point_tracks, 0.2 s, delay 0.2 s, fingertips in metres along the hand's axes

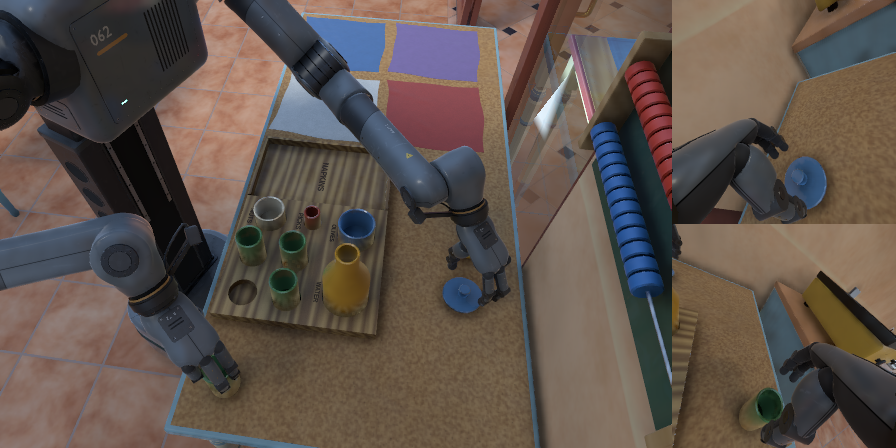R -192 203 729, 1 58 81, 65 62 -45, 70, tips 17 3 124, 28 90 125, 6 90 125, -13 40 67. L 248 104 878, -1 58 82, -61 -65 45, 69, tips 17 -4 124, 27 -89 125, 6 -89 125, -13 -40 66. Base. Camera 836, 0 -59 -81
0: (190.1, 323.1, 0.631)
1: (195.2, 333.7, 0.749)
2: (226.2, 377.3, 0.709)
3 thumb: (0.017, 0.003, 0.124)
4 index: (0.028, 0.090, 0.125)
5 middle: (0.006, 0.090, 0.125)
6 ring: (-0.013, 0.040, 0.067)
10: (486.1, 244.1, 0.780)
11: (451.6, 262.6, 0.898)
12: (486.9, 296.2, 0.858)
13 thumb: (0.017, -0.004, 0.124)
14 index: (0.027, -0.089, 0.125)
15 middle: (0.006, -0.089, 0.125)
16 ring: (-0.013, -0.040, 0.066)
base: (0.000, 0.000, 0.000)

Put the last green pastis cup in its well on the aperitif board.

0: (192.1, 328.6, 0.642)
1: (196.3, 337.9, 0.760)
2: (226.5, 381.5, 0.720)
4 index: (0.028, 0.091, 0.125)
6 ring: (-0.013, 0.041, 0.066)
10: (486.2, 244.1, 0.780)
11: (451.6, 262.6, 0.898)
12: (487.1, 296.3, 0.858)
13 thumb: (0.017, -0.003, 0.124)
14 index: (0.028, -0.090, 0.125)
